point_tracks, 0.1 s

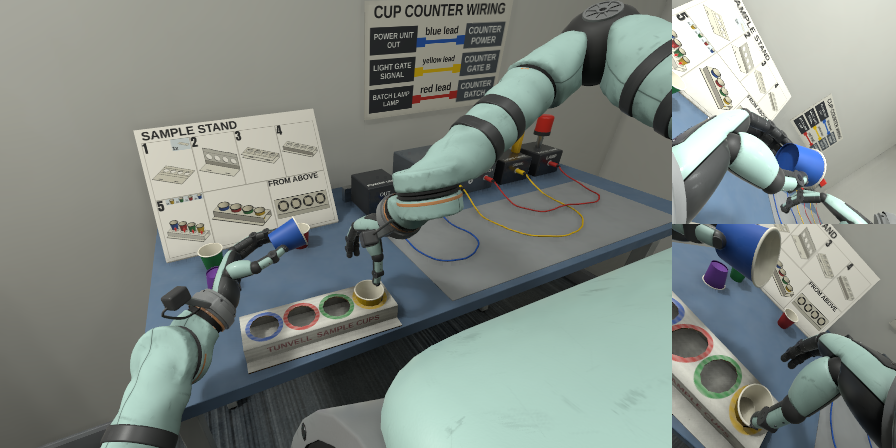R 47 68 555, -6 86 50, -43 -47 77, 68, tips 13 -1 104, 18 79 105, 4 80 105. L -92 29 507, 87 -48 14, 38 46 -80, 31, tips 13 -16 105, 17 -60 105, 4 -60 105. Base. Camera 444, -4 -86 -51
0: (370.7, 199.3, 0.495)
1: (376.6, 279.4, 0.521)
2: (350.4, 249.6, 0.589)
3: (0.013, -0.001, 0.104)
4: (0.018, 0.079, 0.105)
5: (0.004, 0.080, 0.105)
10: (203.0, 280.9, 0.490)
11: (279.3, 250.3, 0.487)
12: (271.3, 233.6, 0.528)
13: (0.013, -0.016, 0.105)
14: (0.017, -0.060, 0.105)
15: (0.004, -0.060, 0.105)
base: (0.000, 0.000, 0.000)

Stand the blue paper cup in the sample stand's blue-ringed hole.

0: (375.7, 191.0, 0.502)
1: (373.5, 272.9, 0.518)
2: (349.8, 244.6, 0.589)
10: (203.0, 281.0, 0.490)
11: (278.1, 247.8, 0.493)
12: (272.4, 235.8, 0.522)
13: (0.013, -0.020, 0.104)
14: (0.017, -0.057, 0.105)
15: (0.004, -0.059, 0.105)
